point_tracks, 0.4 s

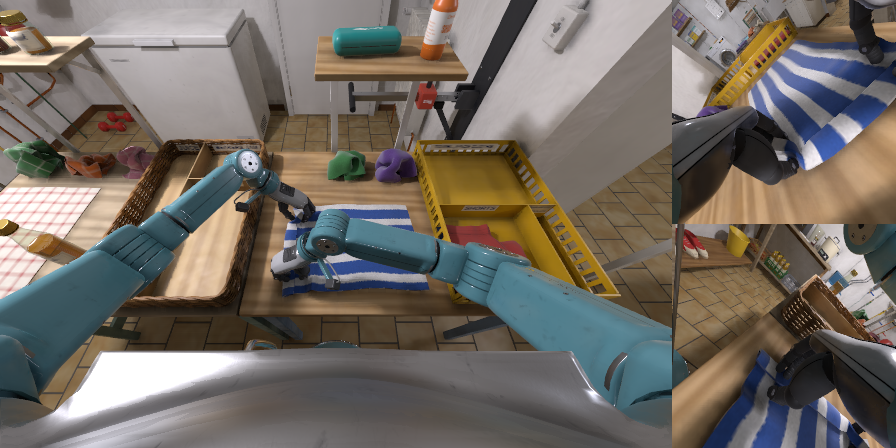R -108 136 579, 2 54 84, -100 2 1, 23, tips 15 28 124, 21 66 125, 4 66 125. L -116 -18 681, -2 54 84, -100 -1 -2, 17, tips 16 -33 122, 21 -63 124, 4 -67 124. Base. Head 0 57. Camera 580, 0 -54 -84
0: (283.0, 256.1, 0.478)
1: (301.3, 275.3, 0.579)
2: (284.9, 275.6, 0.579)
3: (0.015, 0.028, 0.124)
4: (0.021, 0.066, 0.125)
5: (0.004, 0.066, 0.125)
10: (290.9, 191.0, 0.580)
11: (290.6, 216.9, 0.681)
12: (302.8, 217.0, 0.681)
13: (0.016, -0.033, 0.122)
14: (0.021, -0.063, 0.124)
15: (0.004, -0.067, 0.124)
base: (0.000, 0.000, 0.000)
head: (0.001, 1.000)

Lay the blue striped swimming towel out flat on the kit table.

0: (298.1, 256.5, 0.478)
1: (302.7, 275.8, 0.581)
2: (288.1, 275.0, 0.574)
3: (0.015, 0.034, 0.123)
4: (0.021, 0.064, 0.124)
5: (0.004, 0.064, 0.125)
10: (302.9, 190.9, 0.579)
11: (294.9, 215.9, 0.676)
12: (301.6, 216.7, 0.680)
13: (0.016, -0.041, 0.120)
14: (0.021, -0.056, 0.122)
15: (0.004, -0.063, 0.123)
